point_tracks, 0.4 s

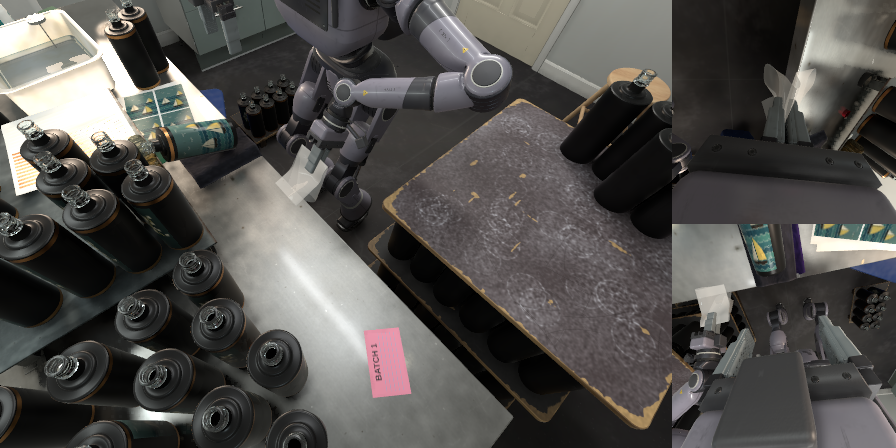R -257 -425 730, -2 52 85, -64 -66 39, 94. L -62 -151 852, -44 73 51, -61 17 -77, 7. Camera 705, 2 -52 -85
0: (204.6, -27.1, 0.628)
1: (234.7, 46.8, 0.708)
2: (209.1, 25.0, 0.752)
10: (331.6, 125.6, 0.791)
11: (308.1, 166.1, 0.841)
12: (315.1, 165.8, 0.863)

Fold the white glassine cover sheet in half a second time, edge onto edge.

0: (204.5, -27.1, 0.628)
1: (234.7, 46.9, 0.708)
2: (209.1, 25.0, 0.752)
10: (325.1, 111.4, 0.738)
11: (307.0, 155.6, 0.807)
12: (314.6, 153.9, 0.824)
